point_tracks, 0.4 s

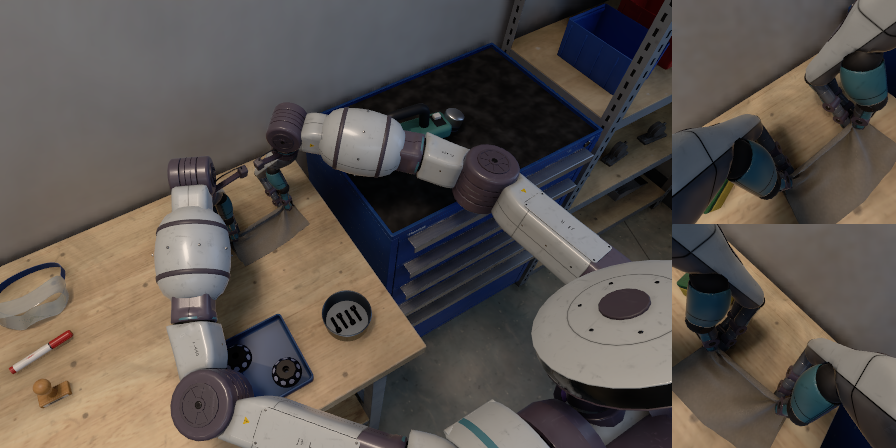R -136 -55 1277, 28 79 54, -65 -26 71, 0, tips 21 46 154, 31 62 155, 5 59 154. L -258 21 1228, 29 79 54, 40 41 -82, 0, tips 21 -49 154, 30 -64 155, 5 -60 154. Camera 1032, -3 -57 -82
0: (266.2, 162.1, 1.212)
1: (284.9, 202.7, 1.270)
2: (280.4, 201.0, 1.284)
3: (0.021, 0.046, 0.154)
4: (0.031, 0.062, 0.155)
5: (0.005, 0.059, 0.154)
10: (211.3, 191.7, 1.163)
11: (232.5, 233.2, 1.220)
12: (230.7, 229.8, 1.236)
13: (0.021, -0.049, 0.154)
14: (0.030, -0.064, 0.155)
15: (0.005, -0.060, 0.154)

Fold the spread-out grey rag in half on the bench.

0: (266.0, 161.2, 1.212)
1: (284.6, 201.9, 1.270)
2: (280.2, 200.1, 1.284)
3: (0.023, 0.058, 0.148)
4: (0.030, 0.060, 0.152)
5: (0.006, 0.067, 0.153)
10: (210.7, 191.0, 1.163)
11: (232.0, 232.6, 1.219)
12: (230.2, 229.2, 1.235)
13: (0.023, -0.057, 0.149)
14: (0.029, -0.065, 0.154)
15: (0.006, -0.069, 0.153)
